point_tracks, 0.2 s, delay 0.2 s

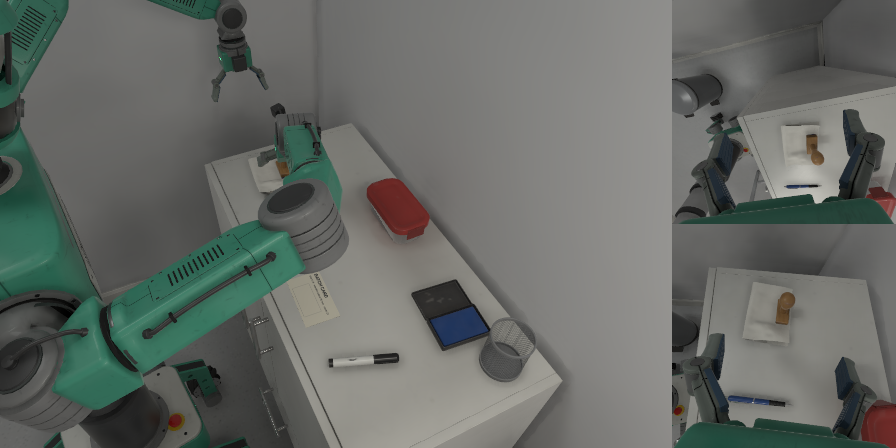R -109 -155 1169, -15 9 98, 97 -18 16, 116. L -251 -342 1310, 0 68 73, 90 -31 30, 116. Base. Camera 1709, 1 -68 -73
0: (291.9, 143.9, 1.051)
1: (259.8, 161.3, 1.158)
2: (316.9, 152.3, 1.180)
10: (233.1, 50.4, 1.223)
11: (264.1, 87.1, 1.330)
12: (214.6, 99.2, 1.290)
base: (0.000, 0.000, 0.000)

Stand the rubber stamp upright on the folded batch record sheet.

0: (295.2, 154.9, 1.011)
1: (263.1, 170.3, 1.121)
2: (322.7, 163.4, 1.138)
10: (233.1, 50.4, 1.223)
11: (264.1, 87.1, 1.331)
12: (214.6, 99.2, 1.291)
